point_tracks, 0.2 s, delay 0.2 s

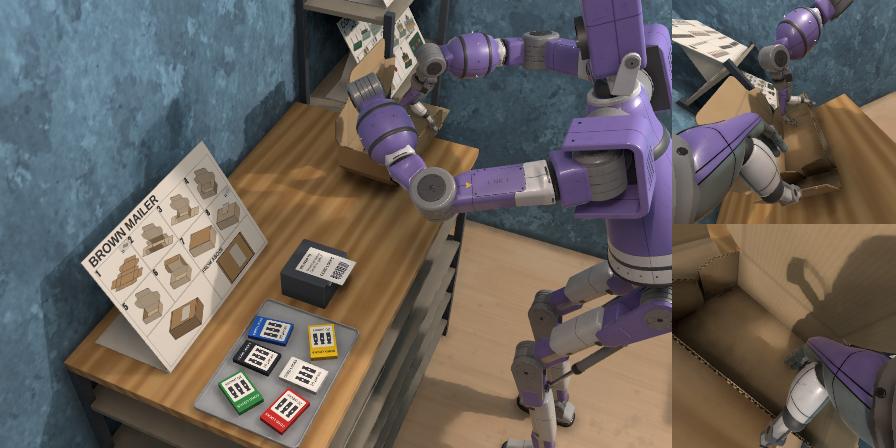R 227 -260 2047, 38 77 51, -85 7 53, 96, tips 15 -9 123, 21 105 124, 4 105 125, -12 107 122. L 103 -218 1794, 0 71 70, -21 69 -69, 52, tips 15 -13 125, 21 -80 125, 4 -80 125, -13 -82 122. Base. Camera 2067, 0 -73 -68
0: (401.6, 93.5, 1.985)
1: (434.9, 127.4, 2.016)
2: (397.5, 133.0, 2.077)
3: (0.015, -0.009, 0.123)
4: (0.021, 0.105, 0.124)
5: (0.004, 0.105, 0.125)
6: (-0.012, 0.107, 0.122)
10: (378.9, 93.7, 1.709)
11: (374.5, 143.4, 1.769)
12: (379.5, 125.7, 1.819)
13: (0.015, -0.013, 0.125)
14: (0.021, -0.080, 0.125)
15: (0.004, -0.080, 0.125)
16: (-0.013, -0.082, 0.122)
base: (0.000, 0.000, 0.000)

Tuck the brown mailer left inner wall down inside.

0: (401.7, 95.6, 1.991)
1: (435.5, 129.0, 2.020)
2: (398.4, 135.2, 2.082)
3: (0.015, -0.008, 0.123)
5: (0.004, 0.107, 0.125)
6: (-0.012, 0.106, 0.122)
10: (366.1, 114.2, 1.674)
11: (363.1, 161.5, 1.747)
12: (370.1, 139.4, 1.791)
13: (0.015, -0.011, 0.125)
14: (0.021, -0.082, 0.125)
15: (0.004, -0.082, 0.125)
